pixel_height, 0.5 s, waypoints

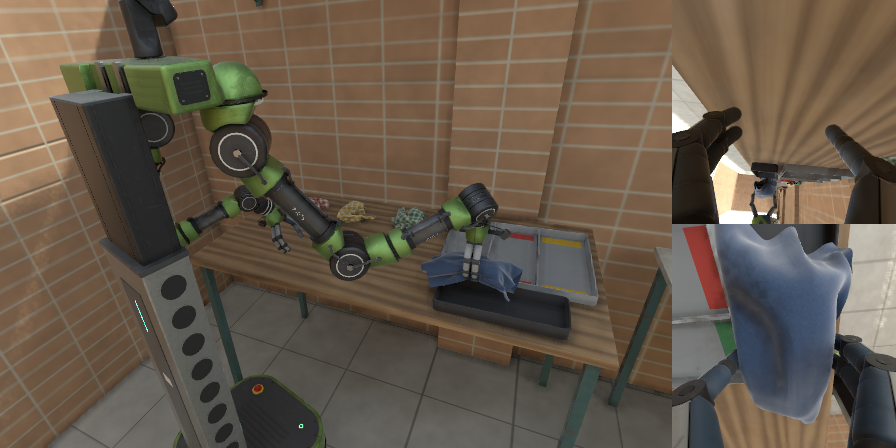R 342 641 906, -1 100 0, -43 -1 -90, 82, tips 0 -50 145, 12 50 147, -12 49 147. L -214 701 1209, 48 85 -23, 41 1 91, 92, tips 0 55 145, 12 -54 147, -12 -54 147. Base. Camera 771, -4 47 88, 100 8 0

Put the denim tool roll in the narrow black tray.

R498274114500500499486t500515499i500487500m500488500 L292240071500500500501t500500500i500500500m500500500
